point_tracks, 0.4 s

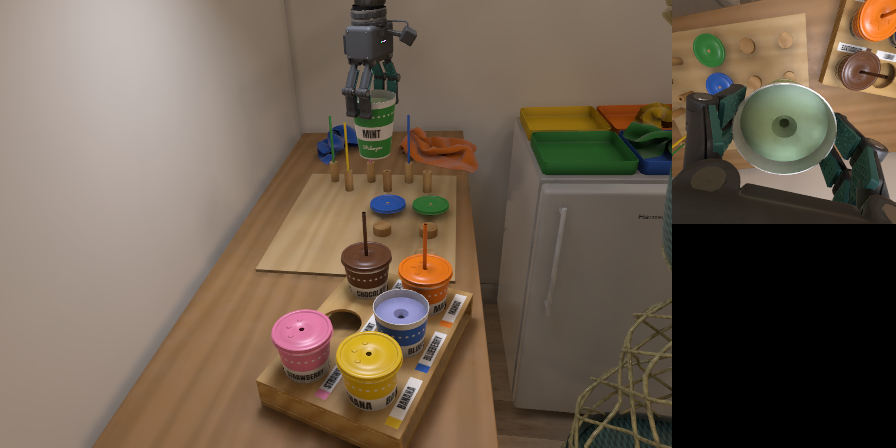R 71 -230 961, 8 86 50, -58 45 -68, 85. Camera 1438, -8 -87 -49
0: (368.8, 38.2, 0.901)
1: (386.0, 95.9, 0.997)
2: (356.9, 111.7, 0.925)

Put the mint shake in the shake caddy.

0: (355.6, 48.4, 0.826)
1: (367.3, 110.3, 0.925)
2: (351.0, 128.2, 0.845)
